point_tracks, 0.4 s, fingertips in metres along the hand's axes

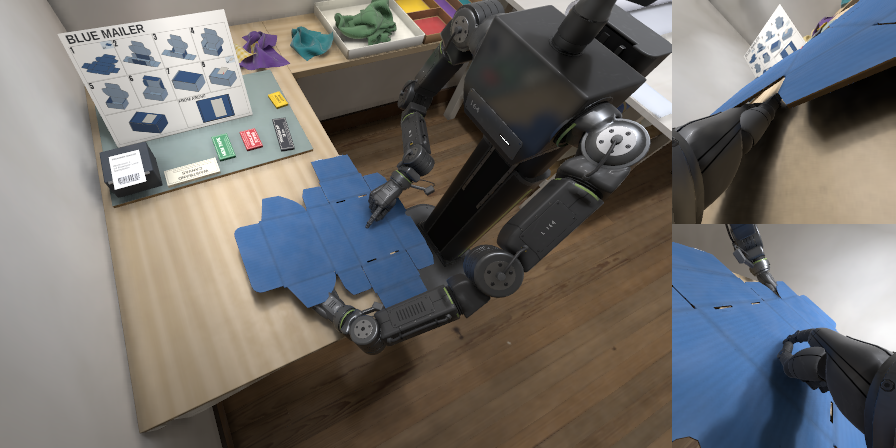R 123 -19 965, -27 67 69, -73 33 -60, 0, tips 28 66 79, 24 93 102, 4 34 53, -9 32 50, -19 31 46. L -44 199 865, -36 21 91, 64 77 7, 24, tips 46 -87 62, 22 -118 84, 4 -129 86, -15 -122 82, -33 -103 72. Base. Camera 1597, 9 -48 -87
0: (391.5, 186.4, 0.882)
1: (378.1, 215.5, 0.971)
2: (373.7, 217.6, 0.959)
3 thumb: (0.028, 0.066, 0.079)
4 index: (0.024, 0.093, 0.102)
5 middle: (0.004, 0.034, 0.053)
6 ring: (-0.009, 0.032, 0.050)
7 little: (-0.019, 0.031, 0.046)
10: (334.5, 297.0, 0.756)
11: (323.7, 303.2, 0.866)
12: (313.2, 290.9, 0.863)
13 thumb: (0.046, -0.087, 0.062)
14 index: (0.022, -0.118, 0.084)
15 middle: (0.004, -0.129, 0.086)
16 ring: (-0.015, -0.122, 0.082)
17 little: (-0.033, -0.103, 0.072)
base: (0.000, 0.000, 0.000)

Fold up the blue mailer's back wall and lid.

0: (390.0, 190.4, 0.900)
1: (376.7, 218.6, 0.988)
2: (372.4, 220.6, 0.976)
4 index: (0.025, 0.092, 0.102)
5 middle: (0.004, 0.034, 0.054)
6 ring: (-0.009, 0.031, 0.050)
7 little: (-0.018, 0.031, 0.046)
10: (334.4, 296.7, 0.755)
11: (323.6, 302.9, 0.866)
12: (313.2, 290.7, 0.863)
13 thumb: (0.047, -0.087, 0.062)
14 index: (0.023, -0.120, 0.082)
15 middle: (0.003, -0.129, 0.086)
16 ring: (-0.015, -0.121, 0.083)
base: (0.000, 0.000, 0.001)
